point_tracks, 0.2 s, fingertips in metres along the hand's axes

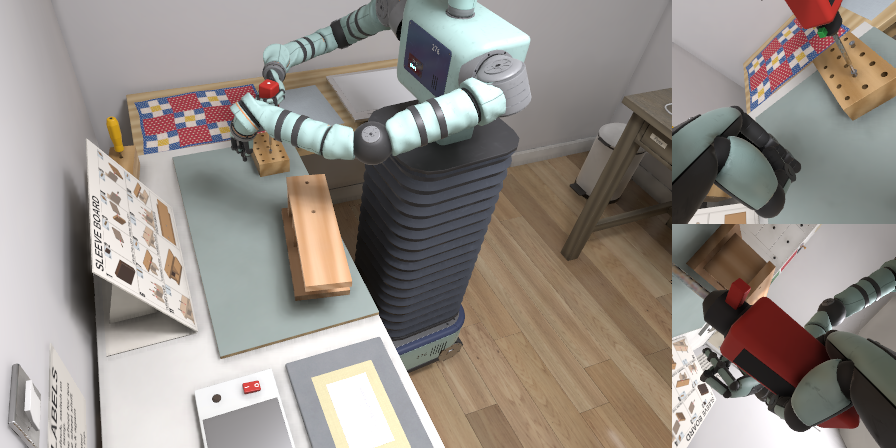R -205 -324 1403, -62 59 -51, 78 42 -46, 5, tips 13 32 101, 17 54 102, 4 44 95. L -238 -170 1361, 1 76 65, 59 52 -62, 0, tips 18 -37 68, 15 -40 105, 5 -37 62. Base. Camera 1867, 5 -71 -70
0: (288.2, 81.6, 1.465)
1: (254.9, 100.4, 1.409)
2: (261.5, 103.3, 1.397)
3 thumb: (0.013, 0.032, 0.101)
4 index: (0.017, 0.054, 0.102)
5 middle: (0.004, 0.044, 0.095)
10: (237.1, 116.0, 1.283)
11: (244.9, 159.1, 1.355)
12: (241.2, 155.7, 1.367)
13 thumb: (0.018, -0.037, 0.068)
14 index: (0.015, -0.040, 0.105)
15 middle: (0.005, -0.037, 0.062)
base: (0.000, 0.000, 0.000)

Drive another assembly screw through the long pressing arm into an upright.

0: (288.2, 82.3, 1.467)
1: (255.5, 101.2, 1.410)
2: (260.8, 103.6, 1.400)
3 thumb: (0.017, 0.056, 0.088)
4 index: (0.017, 0.036, 0.096)
5 middle: (0.004, 0.041, 0.095)
10: (237.0, 116.0, 1.283)
11: (244.8, 159.1, 1.355)
12: (241.1, 155.7, 1.367)
14 index: (0.015, -0.039, 0.105)
